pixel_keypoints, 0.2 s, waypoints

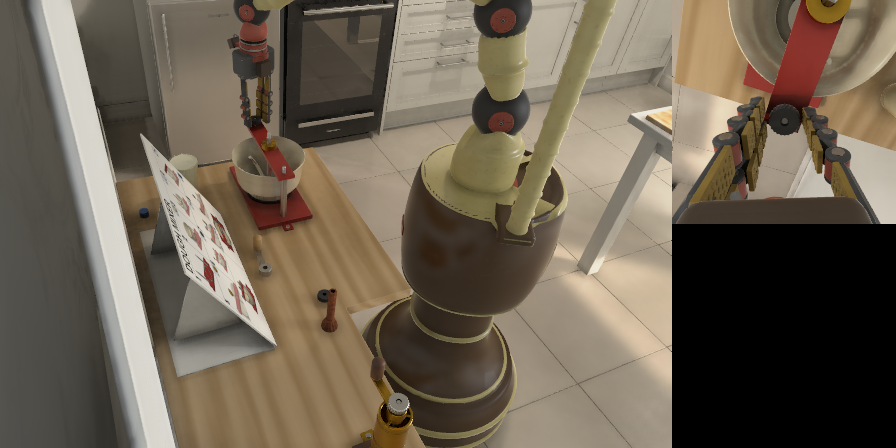R -204 -274 1419, -7 74 66, -71 43 -56, 36. Base. Camera 912, 7 -75 -66

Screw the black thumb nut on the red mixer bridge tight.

R418273501421336494417340507 B500500500
